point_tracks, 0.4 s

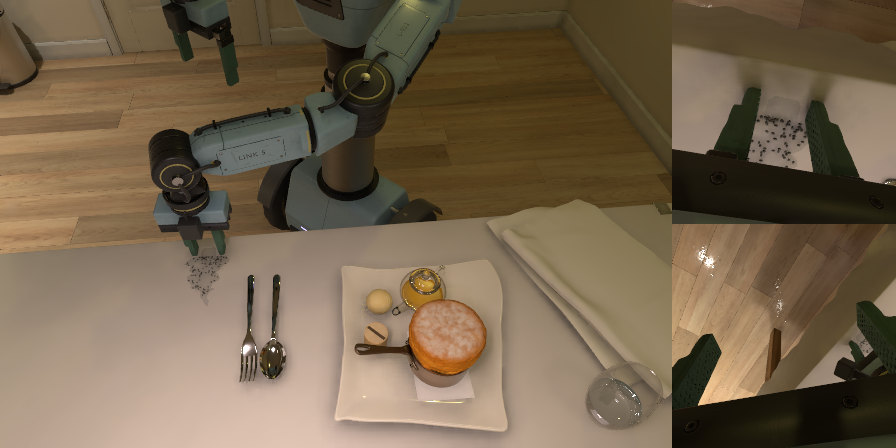R -218 -273 811, 2 64 77, 76 49 -43, 110. L -229 41 847, 2 64 77, 100 -4 0, 38. Camera 684, -2 -64 -77
0: (189.4, -7.4, 0.719)
1: (183.9, 51.0, 0.839)
2: (232.9, 77.1, 0.783)
10: (189.3, 200.9, 0.755)
11: (222.8, 245.5, 0.847)
12: (190.5, 246.9, 0.847)

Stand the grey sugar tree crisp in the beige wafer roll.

0: (189.2, -7.2, 0.719)
1: (183.8, 51.1, 0.839)
2: (232.8, 77.3, 0.783)
10: (189.8, 201.7, 0.755)
11: (220.2, 246.7, 0.847)
12: (194.1, 247.3, 0.847)
